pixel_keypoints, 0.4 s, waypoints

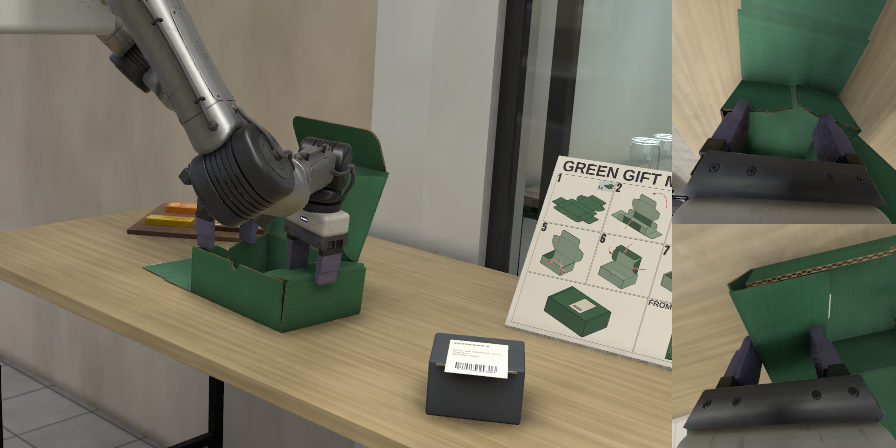R -39 70 1582, -12 94 32, -66 -31 68, 60. L -190 24 1742, -6 97 23, 75 -11 66, 78. Base. Camera 532, 4 -97 -24

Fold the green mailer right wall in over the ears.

R476479510482593512466584495 L392425501412520501368531503 B499500500
